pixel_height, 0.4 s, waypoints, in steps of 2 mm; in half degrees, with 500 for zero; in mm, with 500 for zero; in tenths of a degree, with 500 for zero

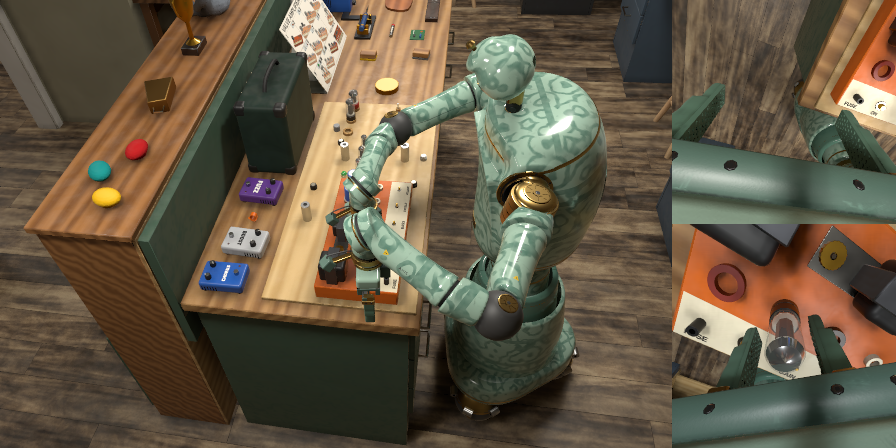R -17 1157 1003, 0 100 1, -55 0 84, 48. L -10 1036 751, 0 100 0, 5 0 100, 110. Base. Camera 2079, -6 73 68, 100 8 0

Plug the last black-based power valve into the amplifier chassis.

R362222498500502500500 L369293521
